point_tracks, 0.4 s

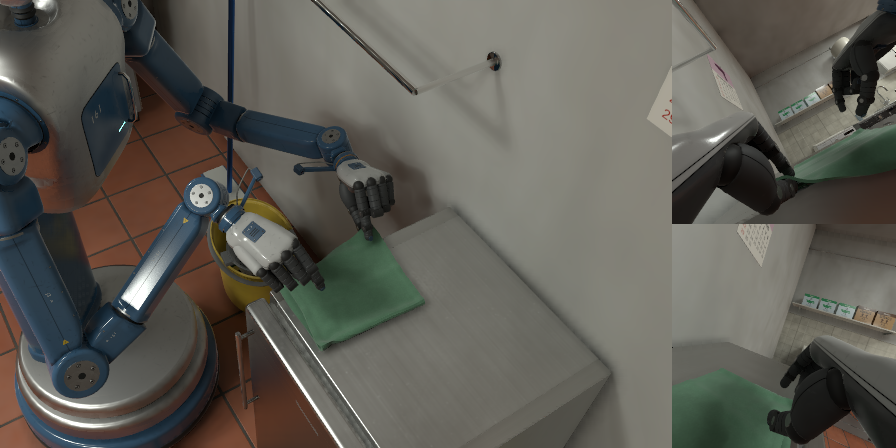R -55 116 1543, 55 67 49, 52 18 -84, 26, tips 21 34 177, 22 99 178, 9 62 105, -14 57 94, -31 55 85. L 79 21 1709, 25 96 -10, -32 18 93, 0, tips 21 -45 176, 25 -65 176, 9 -64 89, -14 -61 80, -32 -59 73. Camera 2176, 4 -66 -75
0: (275.2, 240.6, 1.484)
1: (303.8, 275.4, 1.563)
2: (314.3, 280.7, 1.524)
3: (0.021, 0.034, 0.177)
4: (0.022, 0.099, 0.178)
5: (0.009, 0.062, 0.105)
6: (-0.014, 0.057, 0.094)
7: (-0.031, 0.055, 0.085)
10: (356.1, 183.0, 1.722)
11: (367.4, 232.9, 1.719)
12: (370.5, 231.4, 1.700)
13: (0.021, -0.045, 0.176)
14: (0.025, -0.065, 0.176)
15: (0.009, -0.064, 0.089)
16: (-0.014, -0.061, 0.080)
17: (-0.032, -0.059, 0.073)

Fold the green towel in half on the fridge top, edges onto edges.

0: (292.9, 272.1, 1.452)
1: (314.8, 299.6, 1.548)
2: (326.4, 309.9, 1.514)
4: (0.021, 0.099, 0.178)
5: (0.009, 0.062, 0.106)
7: (-0.030, 0.055, 0.085)
10: (356.0, 183.3, 1.721)
11: (367.3, 233.1, 1.718)
12: (370.4, 231.7, 1.700)
13: (0.024, -0.070, 0.168)
14: (0.029, -0.043, 0.165)
16: (-0.015, -0.061, 0.080)
17: (-0.031, -0.059, 0.073)
